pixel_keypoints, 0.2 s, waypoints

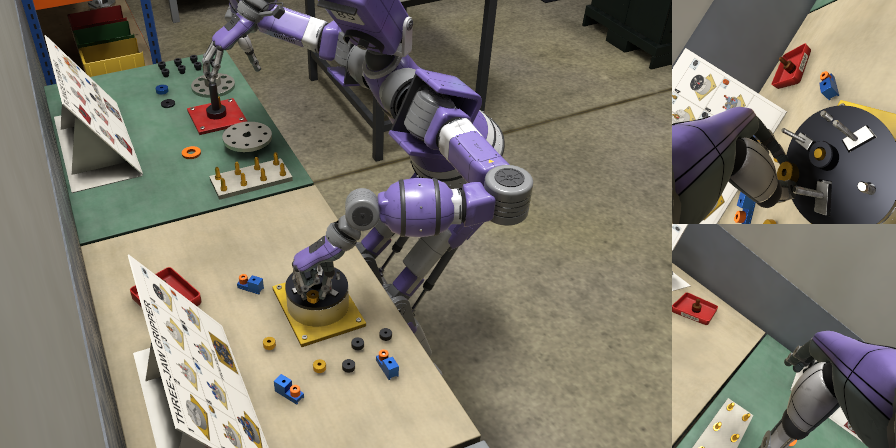R -246 -367 1834, 2 77 64, -90 29 -32, 96, tips 15 -12 123, 21 106 124, 4 106 125, -13 107 122. L -47 145 1582, 3 90 43, 100 -4 1, 10, tips 14 -31 124, 16 -66 125, 7 -45 63, -10 -43 56. Base. Camera 1211, -2 -77 -64

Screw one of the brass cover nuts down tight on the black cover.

R393204500420265500376281500 L484530497481606497474599503t504480494i503521493m500500501r500501501 B500500500
